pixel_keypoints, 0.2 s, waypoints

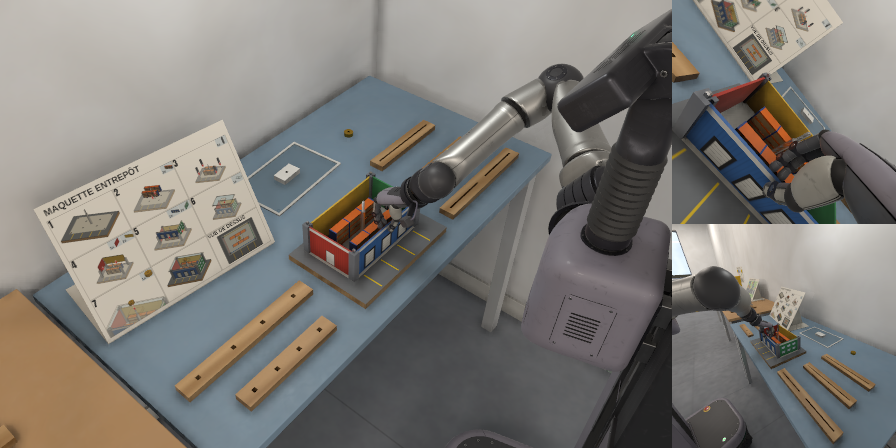R 109 2 1408, -1 71 70, -75 -48 46, 10, tips 12 28 105, 20 51 106, 5 51 106, -9 35 50. Base. Camera 1809, -1 -72 -69

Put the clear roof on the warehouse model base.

R554422487563498481538476494t500480500i500520500m500520500r500499504 B500500500
